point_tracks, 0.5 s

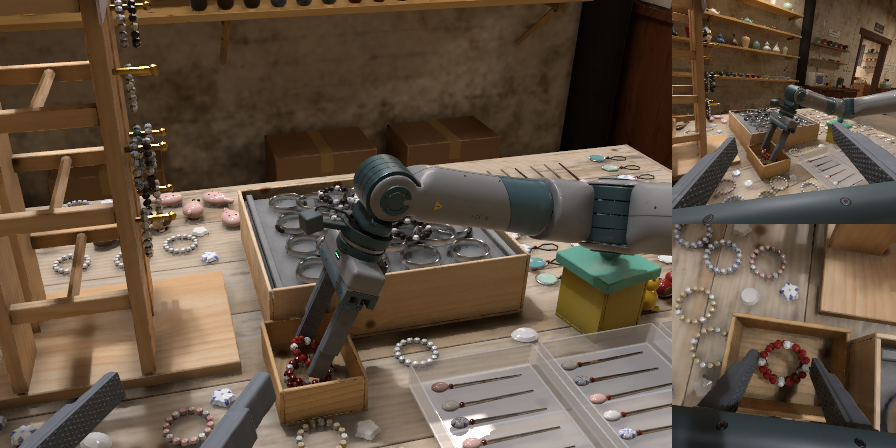R -33 177 973, -38 86 35, -24 -45 86, 71. L -119 130 534, 33 -38 87, 92 -8 -38, 128. Camera 666, 0 -89 -46
0: (343.8, 278.0, 0.931)
1: (318.3, 370.2, 0.934)
2: (304.4, 330.4, 1.012)
10: (78.0, 506.6, 0.430)
11: (264.6, 393.9, 0.506)
12: (103.2, 391.3, 0.563)

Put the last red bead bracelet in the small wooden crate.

0: (343.1, 282.0, 0.934)
1: (317.5, 372.7, 0.939)
2: (304.4, 335.2, 1.012)
10: (78.2, 506.1, 0.431)
11: (264.4, 393.7, 0.507)
12: (103.3, 391.2, 0.564)
